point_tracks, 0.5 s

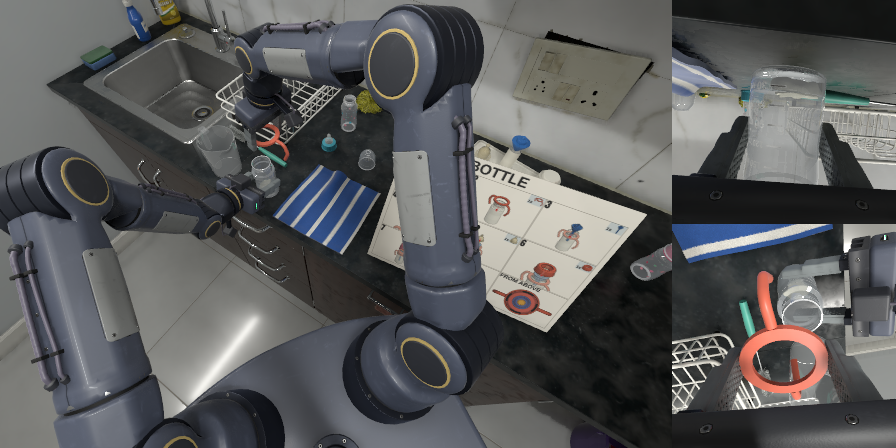R -161 -201 728, -18 36 91, -65 65 -39, 66. L -185 -120 847, 47 -49 73, -86 -44 26, 56. Base. Head -23 59. Camera 716, 0 -51 -86
0: (262.8, 96.3, 0.618)
1: (277.6, 124.5, 0.744)
2: (249.6, 145.2, 0.711)
10: (232.8, 197.3, 0.760)
11: (253.5, 171.9, 0.857)
12: (276.6, 183.4, 0.837)
base: (0.000, 0.000, 0.000)
head: (-0.398, 1.029)

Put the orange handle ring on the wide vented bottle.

0: (255.5, 116.7, 0.651)
1: (269.2, 141.5, 0.776)
2: (245.4, 159.9, 0.745)
10: (232.8, 197.7, 0.760)
11: (254.9, 173.3, 0.857)
12: (275.0, 183.3, 0.840)
head: (-0.396, 1.028)
